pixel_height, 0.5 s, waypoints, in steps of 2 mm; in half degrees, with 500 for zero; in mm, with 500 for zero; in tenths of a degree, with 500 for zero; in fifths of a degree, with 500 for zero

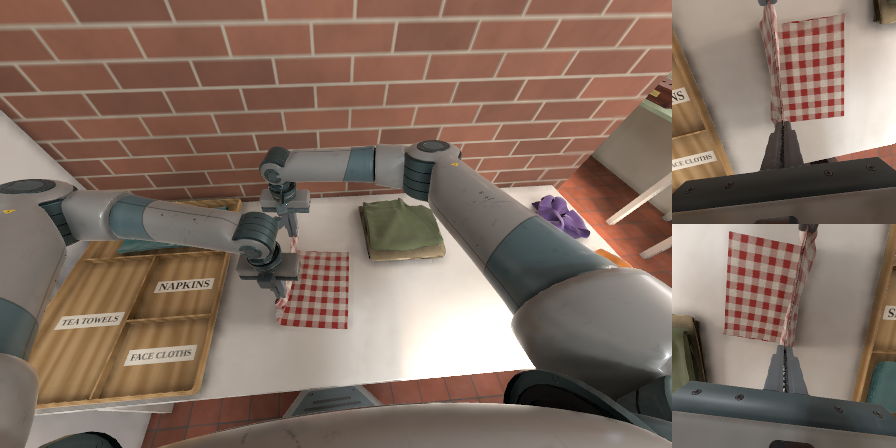R -136 618 469, 0 100 0, -100 0 2, 3. L -146 620 268, 0 100 0, 100 0 -2, 3. Base. Head -7 51. Camera 1580, 0 78 63, 100 0 0

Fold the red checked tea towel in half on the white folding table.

R304235469500500512499 L295296468500500512502 B500500500
